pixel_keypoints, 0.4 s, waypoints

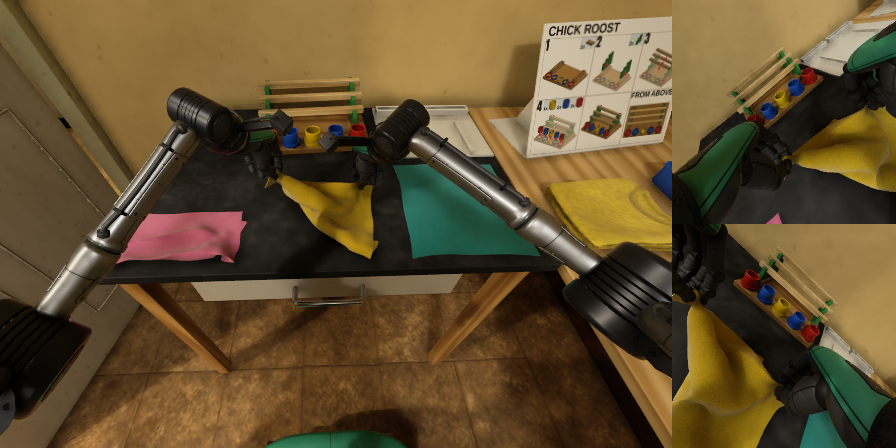R 53 -87 630, -3 64 77, -18 -76 63, 0, tips 17 43 123, 21 56 125, 5 50 126, -13 48 122, -28 50 109. L -127 -98 599, 12 64 76, -13 77 -63, 0, tips 17 -48 120, 21 -60 126, 4 -53 124, -12 -51 122, -28 -53 109. Base. Head -3 42. Camera 1280, 1 -64 -76

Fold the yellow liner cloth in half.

R536319403530411417527401418t502524488i499484494m500489495r500498500l500500500 L414303411433401424435392426t501482491i499518493m500504498r500499500l500500500 B500500500
